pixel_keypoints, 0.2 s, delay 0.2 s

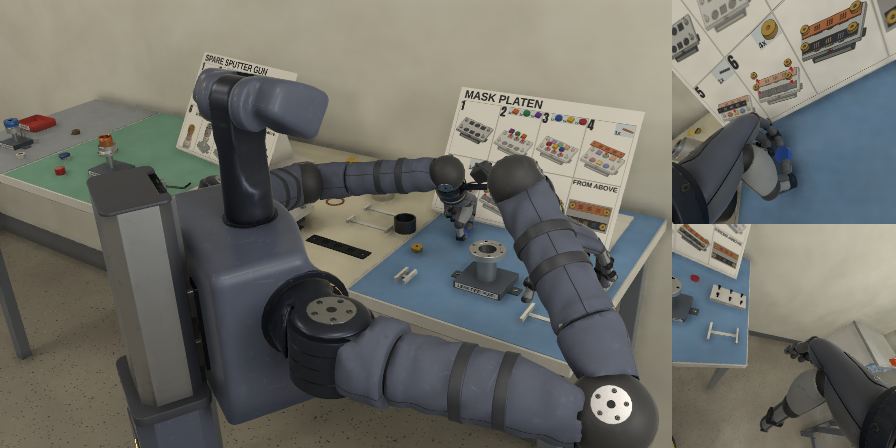R 331 89 1082, 5 89 45, 91 -23 35, 96, tips 15 -12 123, 21 106 124, 4 106 125, -13 107 122, -28 104 102. L 290 26 1647, 6 89 46, -39 44 -81, 11, tips 18 -28 107, 18 -64 108, 6 -43 69, -9 -40 60, -21 -39 54. Base. Camera 785, -5 -89 -45

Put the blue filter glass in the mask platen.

R729480500 L628430494625507496629499492t500498499i501505498m500499498r499498499l501500500 B500500500
